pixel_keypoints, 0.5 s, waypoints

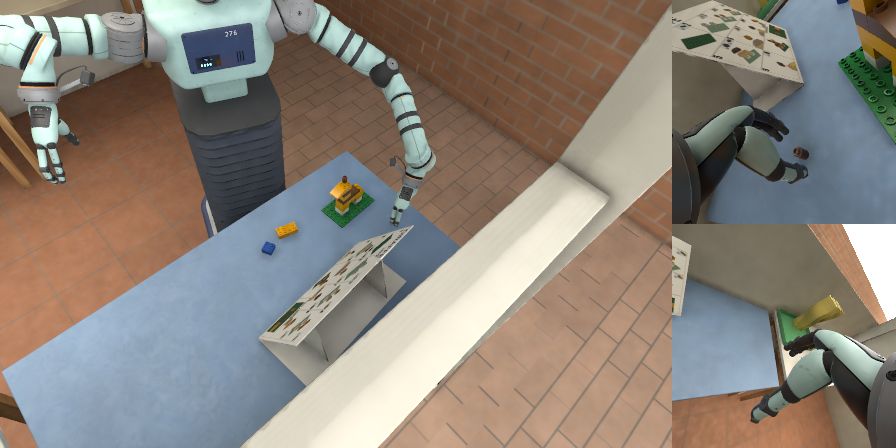R -536 -128 854, -5 55 83, 2 83 -55, 81, tips 13 -10 103, 18 89 104, 3 89 105. L 194 -30 1369, -6 55 84, 35 -77 53, 48, tips 13 -9 105, 18 -70 105, 3 -69 106. Camera 1156, 6 -55 -83

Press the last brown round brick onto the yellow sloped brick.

R201334500t500500500 L565454505561478502556497507t500491500i500508500m500508500
